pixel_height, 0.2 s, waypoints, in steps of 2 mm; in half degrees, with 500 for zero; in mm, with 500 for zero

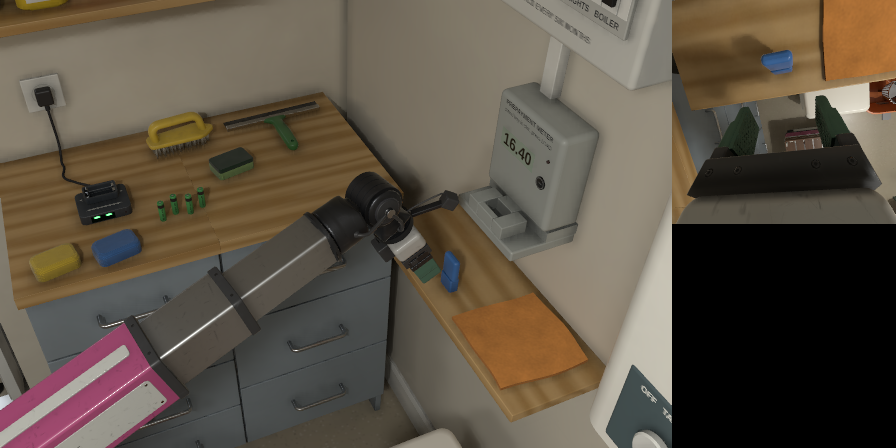R 140 888 944, 46 87 20, 39 0 -92, 71. Camera 1888, 0 65 76, 100 0 0

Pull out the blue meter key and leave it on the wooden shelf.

R398254510500500500500
